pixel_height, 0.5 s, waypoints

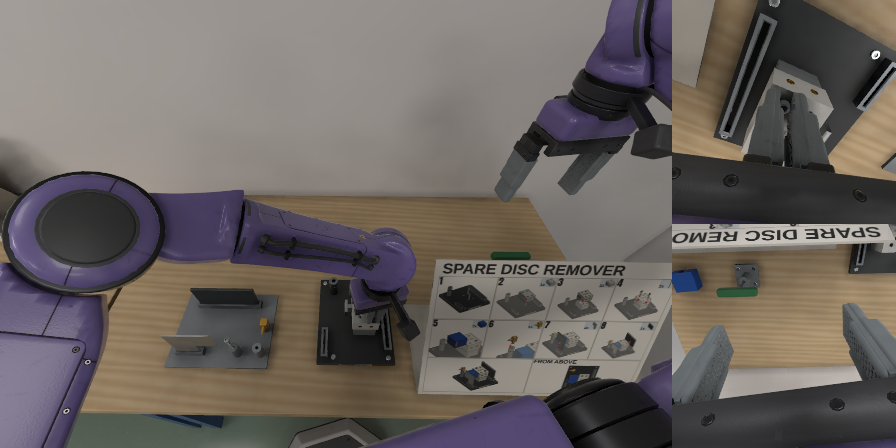R 297 275 310, 0 100 0, -99 0 -14, 94. L 75 561 236, -1 100 0, -97 -1 -23, 9. Base. Camera 658, 0 76 65, 100 0 0

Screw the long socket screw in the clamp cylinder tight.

R537185383 L371313097500617500498 B500500500
